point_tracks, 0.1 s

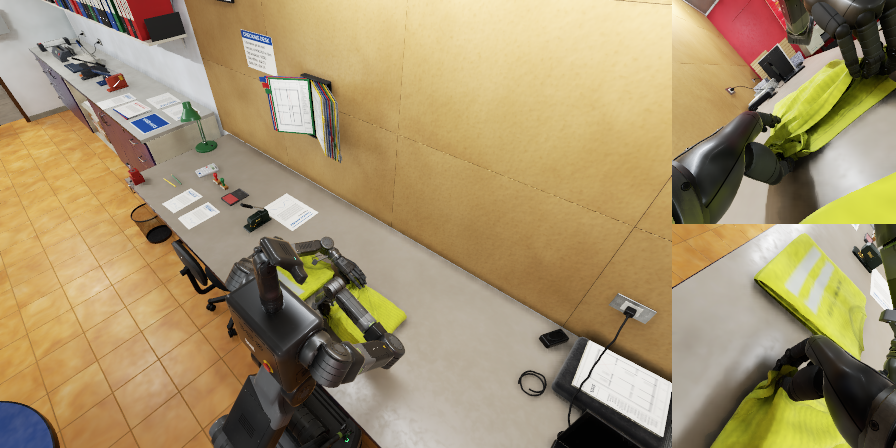R -39 393 1529, 24 83 51, -66 -25 71, 0, tips 13 46 122, 26 55 125, 5 60 126, -12 51 122, -27 53 109. L 75 287 1663, 38 86 34, -59 -6 80, 69, tips 15 -34 123, 22 -117 119, 4 -120 123, -13 -118 117, -30 -109 99. Base. Camera 1359, -6 -73 -68
0: (319.1, 292.6, 1.467)
1: (327.6, 313.3, 1.522)
2: (324.7, 311.4, 1.536)
3: (0.013, 0.046, 0.122)
4: (0.026, 0.055, 0.125)
5: (0.005, 0.060, 0.126)
6: (-0.012, 0.051, 0.122)
7: (-0.027, 0.053, 0.109)
10: (341.3, 262.3, 1.622)
11: (344.9, 281.1, 1.699)
12: (356.6, 284.8, 1.627)
13: (0.015, -0.034, 0.123)
14: (0.022, -0.117, 0.119)
15: (0.004, -0.120, 0.123)
16: (-0.013, -0.118, 0.117)
17: (-0.030, -0.109, 0.099)
base: (0.000, 0.000, 0.000)

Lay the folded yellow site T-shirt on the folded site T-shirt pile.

0: (319.1, 292.6, 1.468)
1: (327.7, 313.3, 1.522)
2: (324.7, 311.4, 1.536)
3: (0.020, 0.077, 0.104)
4: (0.019, 0.036, 0.116)
5: (0.005, 0.045, 0.119)
10: (344.0, 264.7, 1.614)
11: (347.4, 283.5, 1.691)
12: (359.3, 287.4, 1.619)
13: (0.014, -0.035, 0.124)
16: (-0.014, -0.117, 0.118)
17: (-0.031, -0.111, 0.099)
